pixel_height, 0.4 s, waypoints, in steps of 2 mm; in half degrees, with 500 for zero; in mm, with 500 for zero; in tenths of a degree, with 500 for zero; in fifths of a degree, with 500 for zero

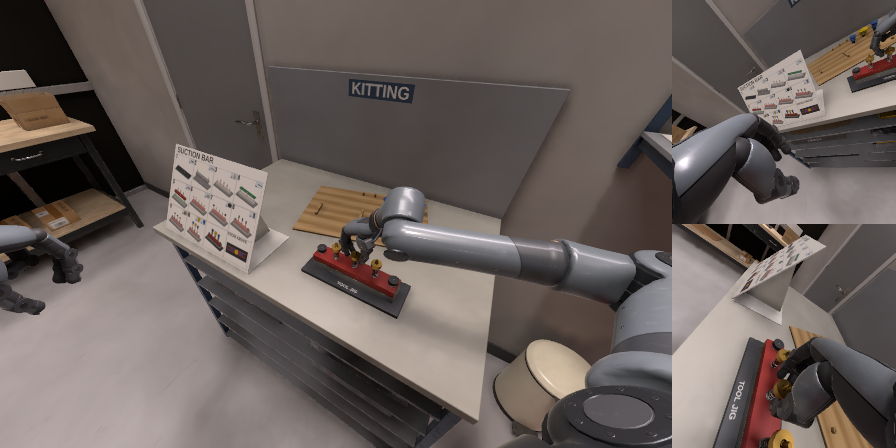R 51 459 446, 1 100 0, -63 1 78, 29, tips 17 25 123, 26 70 124, 6 70 124, -13 41 57. L -404 283 210, 0 100 0, 0 0 -100, 32, tips 17 -22 124, 26 -71 124, 6 -71 124, -13 -40 67. Base. Head -17 38. Camera 1412, 0 62 78, 100 0 0

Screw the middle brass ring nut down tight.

R355254477499416500503t500498501i500501500m500501500r500499508 L049288564500500500499t500500500i500500500m500500500r500500499 B500500500
